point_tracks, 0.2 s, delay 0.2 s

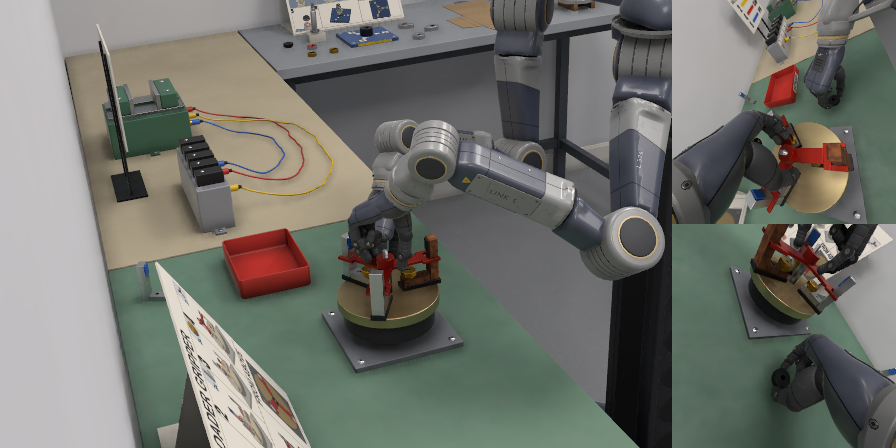R 91 81 1650, 8 90 43, -46 42 -79, 17, tips 14 25 124, 15 69 125, 6 45 62, -10 43 56, -22 42 51. L 78 52 1439, 8 89 44, 74 24 -63, 46, tips 15 -16 124, 24 -77 125, 6 -77 125, -10 -40 66, -22 -39 60. Base. Camera 1673, -8 -89 -44
0: (381.9, 207.8, 1.599)
1: (389.9, 263.5, 1.665)
2: (381.4, 273.0, 1.636)
3: (0.014, 0.025, 0.124)
4: (0.015, 0.069, 0.125)
5: (0.006, 0.045, 0.062)
6: (-0.010, 0.043, 0.056)
7: (-0.022, 0.042, 0.051)
10: (380.1, 186.5, 1.386)
11: (401.0, 262.0, 1.418)
12: (368.7, 250.8, 1.459)
13: (0.015, -0.016, 0.124)
14: (0.024, -0.077, 0.125)
15: (0.006, -0.077, 0.125)
16: (-0.010, -0.040, 0.066)
17: (-0.022, -0.039, 0.060)
base: (0.000, 0.000, 0.000)

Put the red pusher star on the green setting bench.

0: (382.0, 207.7, 1.598)
1: (391.0, 262.3, 1.669)
2: (380.3, 274.2, 1.632)
3: (0.014, 0.018, 0.124)
4: (0.015, 0.076, 0.125)
5: (0.006, 0.044, 0.068)
6: (-0.010, 0.041, 0.060)
7: (-0.022, 0.041, 0.054)
10: (380.1, 186.7, 1.386)
11: (398.6, 261.4, 1.421)
12: (370.9, 251.8, 1.457)
13: (0.015, -0.021, 0.124)
14: (0.024, -0.072, 0.125)
15: (0.007, -0.072, 0.125)
16: (-0.010, -0.041, 0.066)
17: (-0.021, -0.039, 0.059)
